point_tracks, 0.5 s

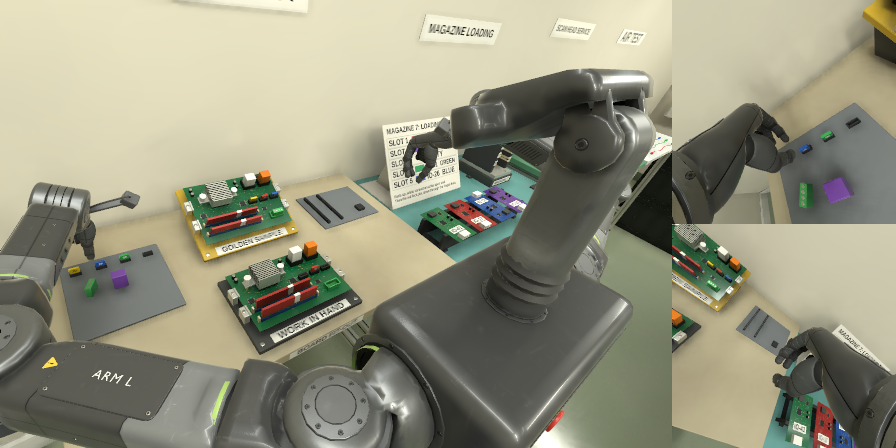R 197 -123 877, -16 79 59, -59 -55 59, 15, tips 15 32 125, 24 61 126, 6 62 125, -10 41 66, -22 39 59. L -529 55 753, -19 76 62, 59 59 -55, 5, tips 15 -32 125, 15 -61 126, 7 -43 74, -10 -40 66, -22 -39 60. Camera 638, 16 -79 -59
0: (429.3, 127.9, 0.807)
1: (419.1, 177.1, 0.867)
2: (409.1, 170.5, 0.887)
3: (0.015, 0.032, 0.125)
4: (0.024, 0.061, 0.126)
5: (0.006, 0.062, 0.125)
6: (-0.010, 0.041, 0.066)
7: (-0.022, 0.039, 0.059)
10: (72.3, 203.9, 0.679)
11: (88.6, 252.3, 0.746)
12: (86.3, 244.9, 0.760)
13: (0.015, -0.032, 0.125)
14: (0.015, -0.061, 0.126)
15: (0.007, -0.043, 0.074)
16: (-0.010, -0.040, 0.066)
17: (-0.022, -0.039, 0.060)

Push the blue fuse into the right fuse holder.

3: (0.015, 0.031, 0.125)
6: (-0.010, 0.041, 0.065)
7: (-0.021, 0.039, 0.059)
10: (83.4, 214.9, 0.703)
11: (98.3, 260.9, 0.770)
12: (95.8, 253.4, 0.784)
13: (0.015, -0.031, 0.125)
14: (0.015, -0.061, 0.125)
15: (0.006, -0.044, 0.073)
17: (-0.021, -0.039, 0.060)
